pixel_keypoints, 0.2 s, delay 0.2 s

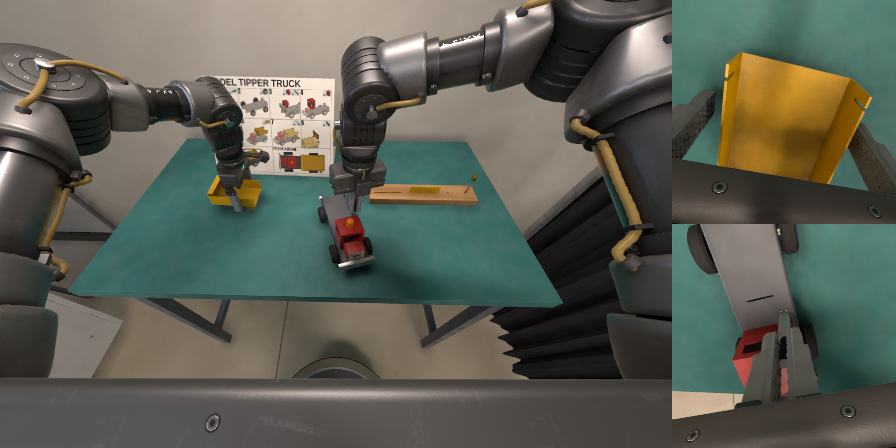R 45 -43 549, 0 62 79, 97 -21 16, 7. L -290 -95 706, -7 61 79, -2 79 -62, 110. Base. Head 0 52. Camera 533, 0 -62 -79

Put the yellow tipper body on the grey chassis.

R521413500513474501521471499 L397407500404469521411440481 B500500500
